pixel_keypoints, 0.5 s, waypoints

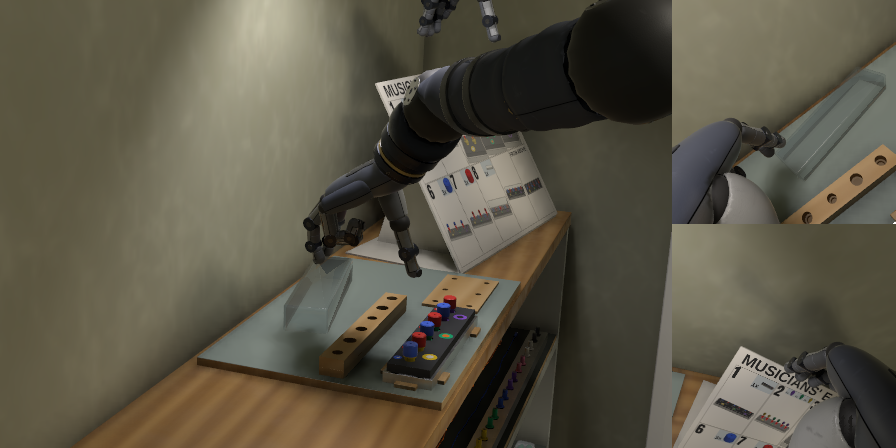R 171 -271 1384, -3 96 27, -74 -20 65, 96, tips 15 -12 123, 21 106 124, 4 106 125, -13 107 122, -28 104 102. L 35 39 1120, 7 91 40, 86 15 -49, 96, tips 16 12 123, 24 -106 124, 6 -105 126, -10 -40 66, -21 -39 59. Camera 446, 3 -96 -27

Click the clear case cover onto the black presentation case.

L518400518567558519480537511t499493501i500504501m500503500r500500500l500500500
